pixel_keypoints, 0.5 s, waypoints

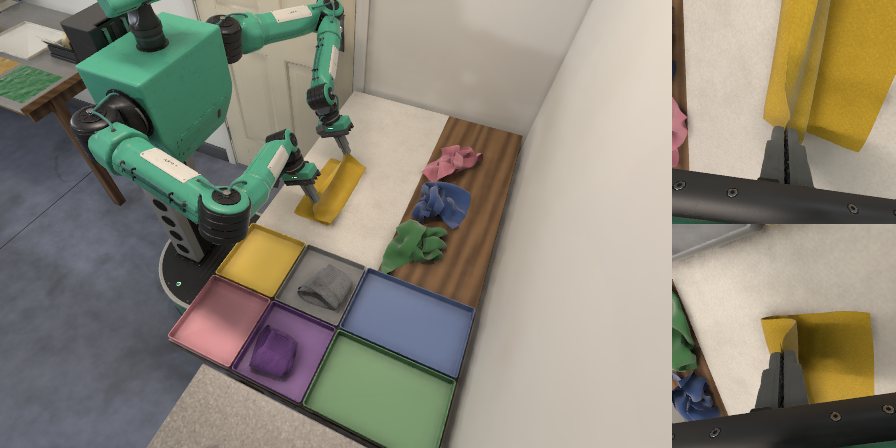R -67 -82 1241, 42 69 59, -81 -1 59, 2. L 36 -257 1377, 41 70 59, -81 -2 59, 2. Base. Camera 1013, 0 -61 -79

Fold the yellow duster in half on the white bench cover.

R449425539471466531468466527 L484355534500397524503396528 B500500500
